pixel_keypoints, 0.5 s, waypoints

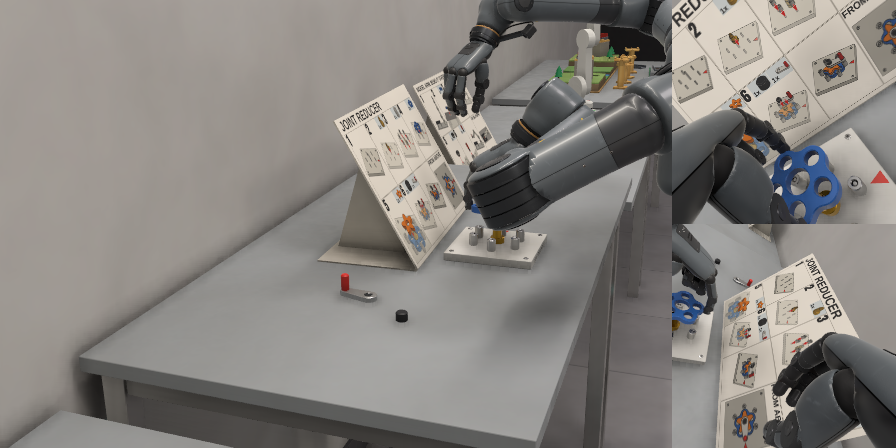R 276 -244 1799, 3 95 31, -81 21 -55, 25, tips 17 26 124, 25 68 125, 6 67 125, -13 40 67. L 287 -35 1582, 3 95 32, 96 6 -29, 50, tips 17 -1 124, 28 -91 125, 6 -45 63, -14 -43 56. Camera 1373, -3 -95 -31

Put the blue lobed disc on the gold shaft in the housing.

R631238500639323501621327499t500500500i500500500m500500500r500500500 L659396503673491504643489501t502483501i499516501m500500500r500500500
